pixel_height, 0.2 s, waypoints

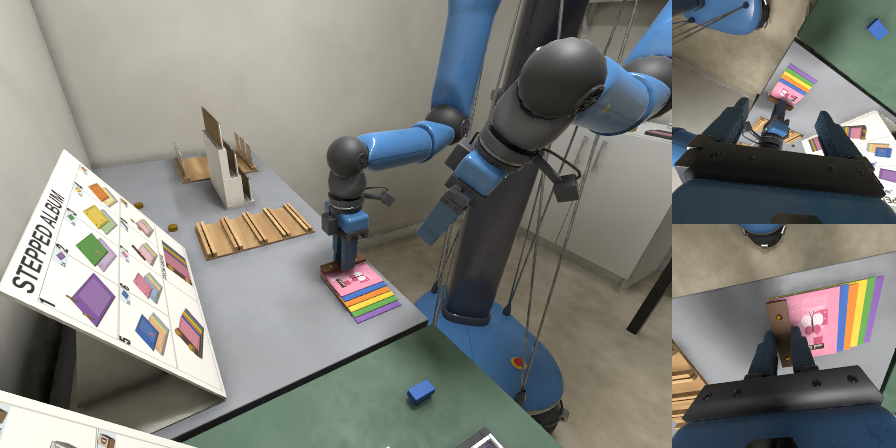R 25 419 575, 0 100 -1, 49 -1 -87, 23. L 169 242 442, -27 91 32, -64 8 -76, 94. Base. Camera 458, 1 50 87, 100 -2 0

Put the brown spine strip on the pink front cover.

R343260033500500500487 B500500500
